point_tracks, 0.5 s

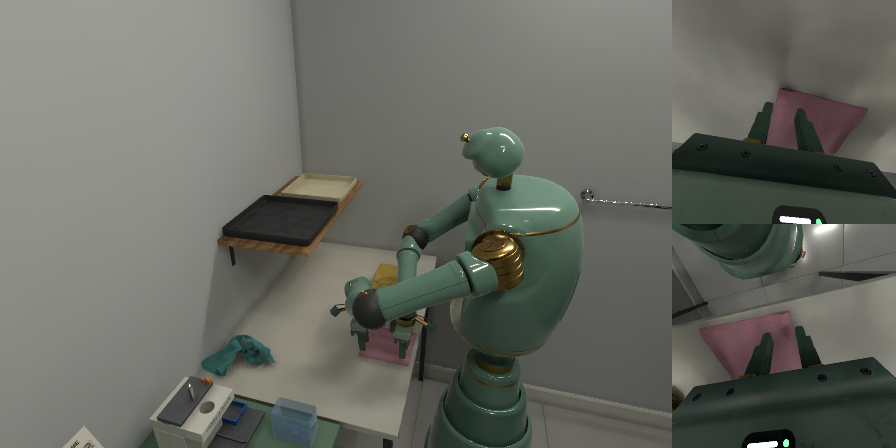R 218 406 1343, 4 89 46, -31 45 -84, 32. L 93 393 1381, 11 89 43, 30 -44 84, 32. Base. Camera 1010, -3 -90 -43
0: (404.1, 320.2, 1.287)
1: (404.1, 343.6, 1.365)
2: (401.2, 354.9, 1.321)
10: (360.2, 312.5, 1.329)
11: (365.0, 336.3, 1.403)
12: (361.2, 347.0, 1.359)
base: (0.000, 0.000, 0.000)

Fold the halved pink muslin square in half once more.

0: (403.7, 328.2, 1.294)
1: (403.5, 350.5, 1.372)
2: (400.7, 362.2, 1.329)
10: (359.8, 319.7, 1.338)
11: (364.7, 342.6, 1.413)
12: (360.8, 353.5, 1.370)
